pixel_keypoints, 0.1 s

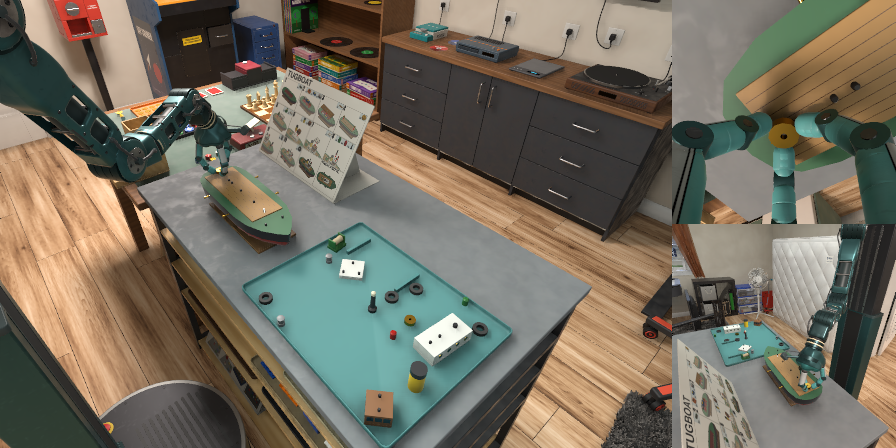R -341 -161 1241, 1 78 63, -42 57 -71, 22, tips 0 -20 151, 17 10 151, -16 9 151. Base. Camera 1586, 0 -78 -63

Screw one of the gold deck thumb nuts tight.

R377361500390411502378422499t500503501i501501501m498501501 B500500500
